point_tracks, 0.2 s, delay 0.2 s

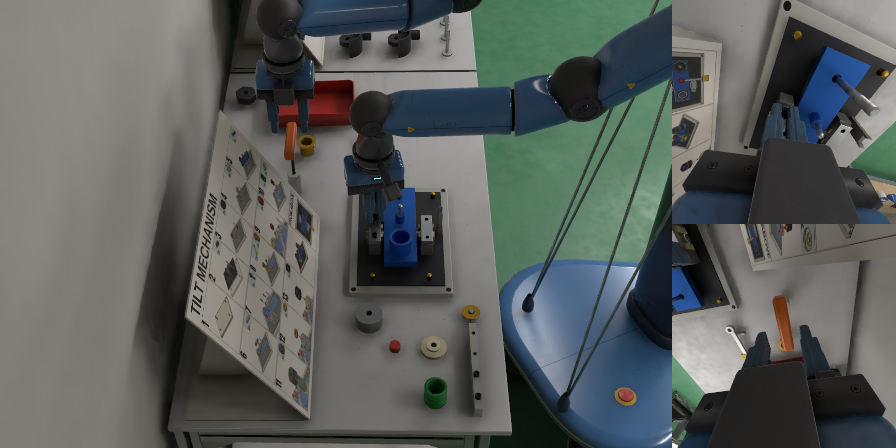R -81 -176 1682, 4 68 73, -100 0 5, 40. L 67 -20 1673, 4 68 73, 99 -12 6, 9. Base. Camera 1286, -4 -67 -74
0: (283.4, 67.7, 1.594)
1: (305.8, 122.1, 1.681)
2: (271.6, 122.4, 1.684)
10: (372.8, 161.4, 1.584)
11: (381.7, 210.4, 1.673)
12: (365.4, 212.4, 1.672)
base: (0.000, 0.000, 0.000)

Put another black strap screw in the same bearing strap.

0: (282.9, 68.0, 1.595)
1: (305.3, 122.4, 1.681)
2: (271.2, 122.7, 1.684)
10: (372.9, 162.6, 1.586)
11: (377.6, 215.4, 1.669)
12: (369.6, 209.4, 1.679)
